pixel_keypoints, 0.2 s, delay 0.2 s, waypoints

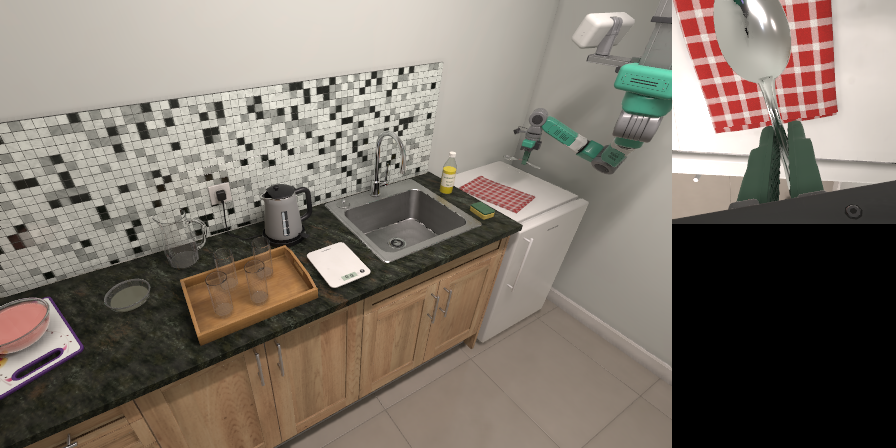R 942 -311 1824, 1 82 57, 68 -42 59, 9. Base. Camera 1837, -1 -82 -57

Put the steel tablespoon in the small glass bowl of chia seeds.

R690367451682404455683403450
